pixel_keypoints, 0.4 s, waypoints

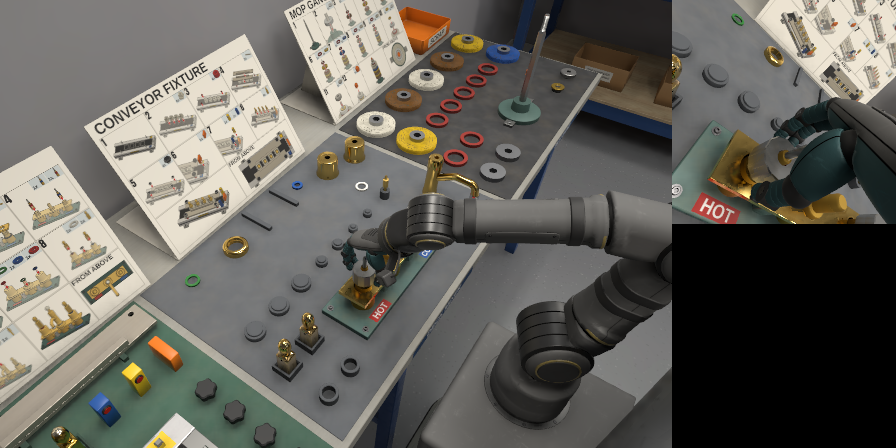R 49 81 867, 2 70 71, -70 -50 51, 44, tips 13 11 105, 20 68 106, 6 68 106. Base. Camera 779, -1 -69 -72

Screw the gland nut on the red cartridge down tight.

R529495499544562526511574475t500500500i500499500m500499500 B500500500
